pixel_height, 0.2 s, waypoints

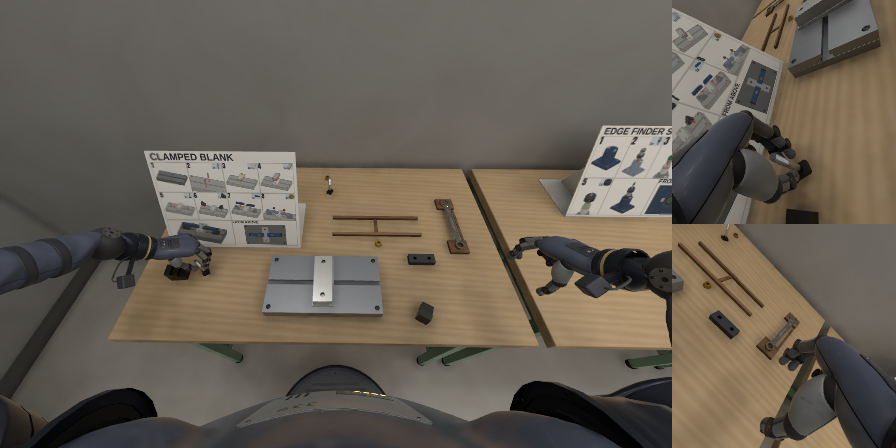R 426 492 232, 0 100 0, -19 0 98, 69, tips 15 4 125, 24 89 126, 7 89 125, -10 41 66, -22 39 60. L -398 641 323, 4 100 3, -87 5 -49, 13, tips 15 -31 124, 24 -59 126, 6 -59 125, -10 -40 66, -21 -39 60. Base. Camera 683, 0 80 59, 100 0 0

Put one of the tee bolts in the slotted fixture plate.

R528271191500500500501t500499500i500500500m500500500r500500499l500500500 L199264042500500500492t500496500i500506500m500505500r500500500l501500499 B500500500
